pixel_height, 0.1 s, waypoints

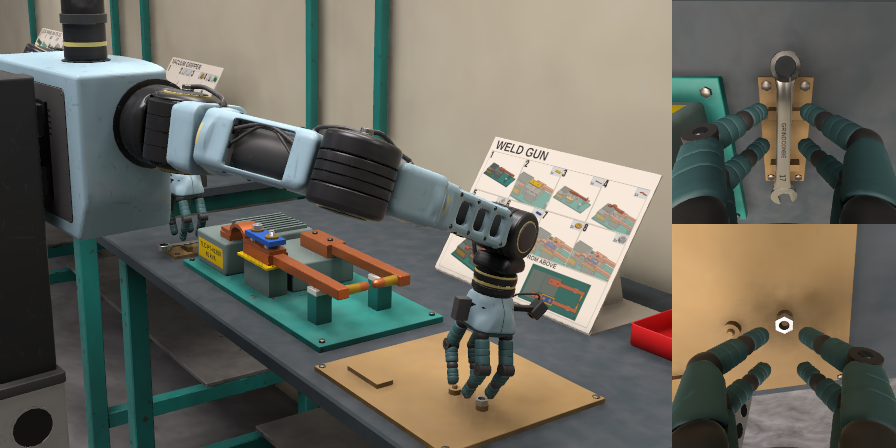R 194 570 1201, -17 98 -6, 35 0 -94, 25, tips 19 -21 131, 19 21 131, -19 20 131, -19 -21 131. L -319 570 1946, 0 100 0, -54 0 84, 27, tips 19 22 131, 19 -22 131, -19 -22 131, -19 22 131. Base. Camera 611, 0 27 96, 100 -1 0

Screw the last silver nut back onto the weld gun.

R470390026500500500501t500500500i500500500m500499500r500500500 L186229041500501499501t500500500i500499500m500499500r500501501 B500500500
